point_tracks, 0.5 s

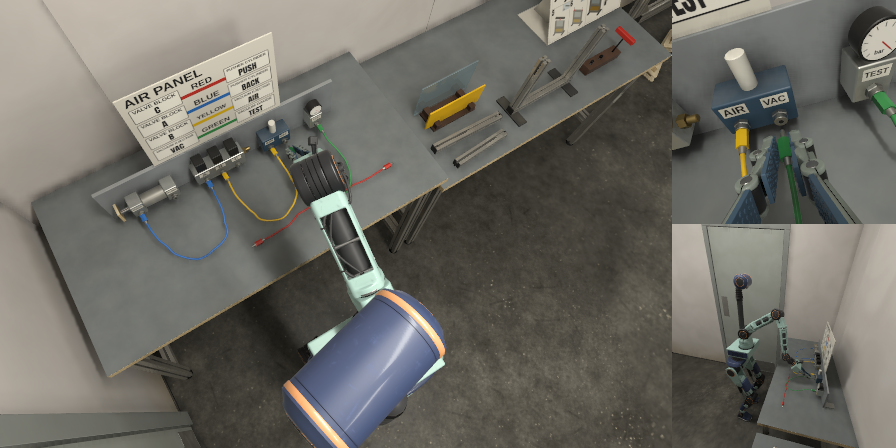R -136 -234 1493, -45 -41 79, 84 -48 23, 14. Base. Camera 1376, 4 -37 -93
0: (307.9, 161.4, 1.397)
1: (288.0, 152.5, 1.489)
2: (297.3, 147.8, 1.497)
base: (0.000, 0.000, 0.000)

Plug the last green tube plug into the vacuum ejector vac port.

0: (305.9, 157.7, 1.403)
1: (288.0, 148.3, 1.496)
2: (293.3, 145.5, 1.500)
